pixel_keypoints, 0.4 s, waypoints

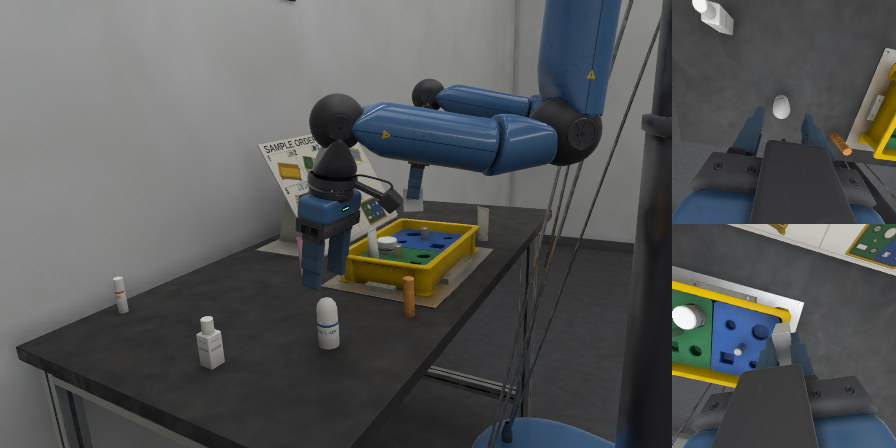R 183 -76 1209, -11 95 29, 13 -27 95, 21. L -17 72 759, -8 93 36, 55 -26 80, 54. Base. Camera 1167, -6 -96 -26

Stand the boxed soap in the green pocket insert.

R582377425576460426571457410 L494471504501572503473596502 B500500500
